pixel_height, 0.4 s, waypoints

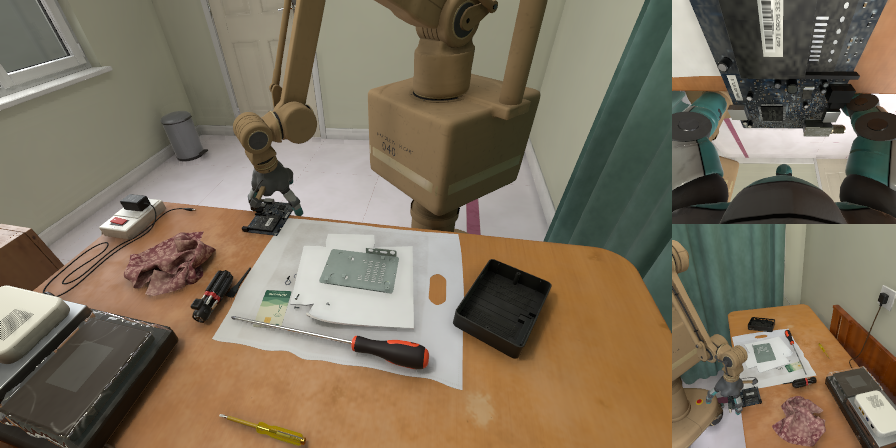R -200 491 743, 6 97 23, -71 -12 69, 124, tips 0 -73 120, 63 36 120, -62 36 120. Camera 508, -6 62 78, 100 10 0

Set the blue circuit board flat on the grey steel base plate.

R279197017500500500489t500507500i495497500m505497500
